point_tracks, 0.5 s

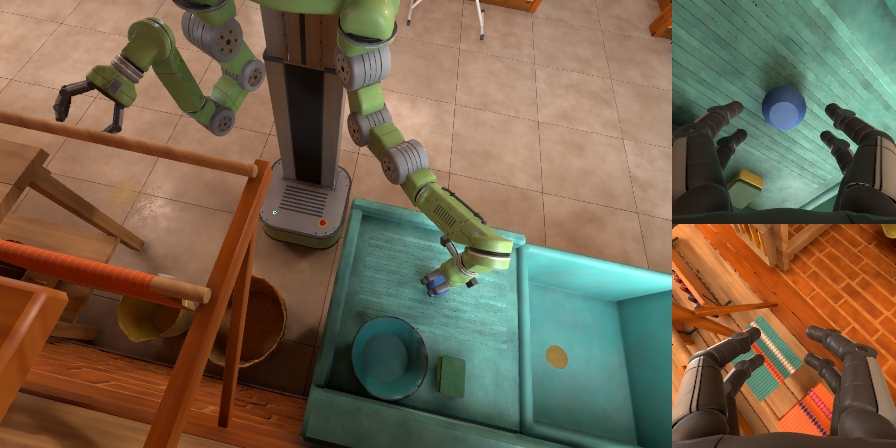R -574 -222 711, -65 76 0, 57 49 66, 50, tips 18 -33 147, 18 33 147, -18 33 147, -18 -33 147. L 304 156 890, -6 40 92, 90 -37 22, 91, tips 18 54 146, 18 -54 146, -18 -54 146, -18 54 146. Camera 938, 6 -40 -91
0: (113.9, 83.4, 0.711)
1: (61.5, 113.0, 0.687)
2: (95.9, 134.5, 0.734)
3: (0.018, -0.033, 0.147)
4: (0.018, 0.033, 0.147)
5: (-0.018, 0.033, 0.147)
6: (-0.018, -0.033, 0.147)
10: (461.4, 266.9, 0.780)
11: (459.4, 270.5, 0.902)
12: (426.6, 286.6, 0.877)
13: (0.018, 0.054, 0.146)
14: (0.018, -0.054, 0.146)
15: (-0.018, -0.054, 0.146)
16: (-0.018, 0.054, 0.146)

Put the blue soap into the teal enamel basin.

0: (114.0, 83.5, 0.711)
1: (61.6, 113.1, 0.688)
2: (96.1, 134.7, 0.734)
4: (0.018, 0.032, 0.147)
5: (-0.018, 0.032, 0.147)
6: (-0.018, -0.032, 0.147)
10: (453.0, 272.5, 0.827)
11: (452.0, 274.8, 0.949)
12: (421.5, 291.7, 0.923)
